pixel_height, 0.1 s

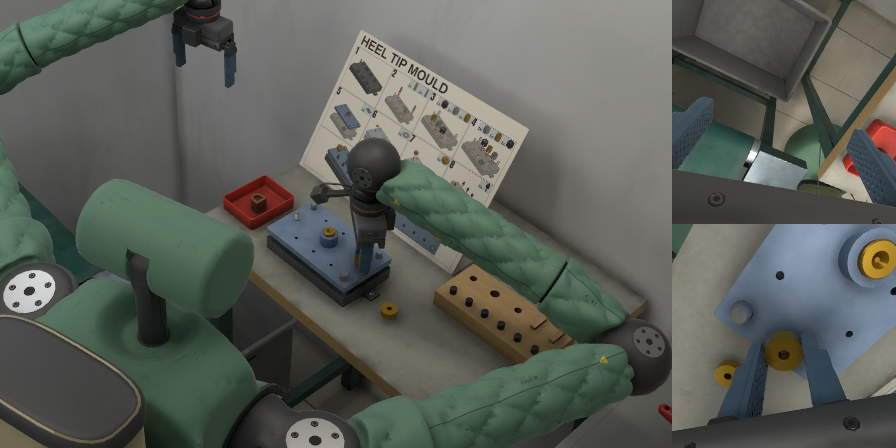R 118 1211 1282, -1 100 0, -10 0 99, 29. L -194 1100 1683, 0 100 0, 84 0 -54, 110. Camera 1283, 4 66 75, 100 -6 0

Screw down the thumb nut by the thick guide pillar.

R362257072500505500495 L204069183
